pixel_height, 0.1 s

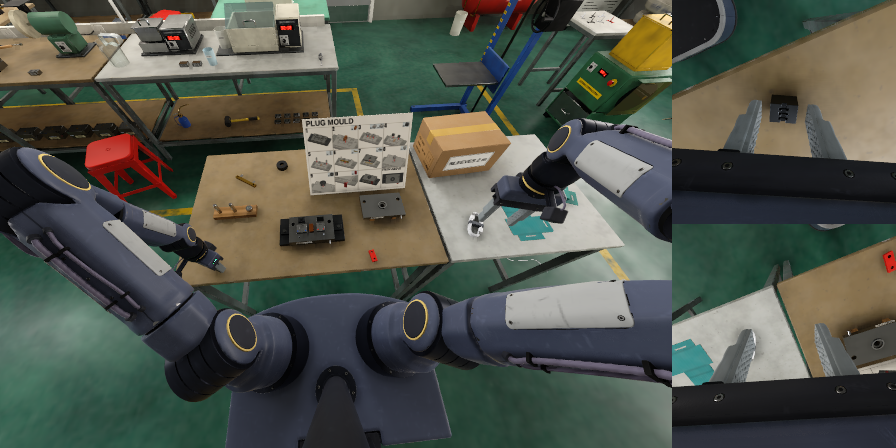R 397 468 288, 0 100 0, -98 0 18, 58. L -423 758 268, 0 100 0, -93 0 38, 42. Base. Camera 786, 0 86 50, 100 0 0

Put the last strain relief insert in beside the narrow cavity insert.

R497217318 L215266027500500500500 B500500500
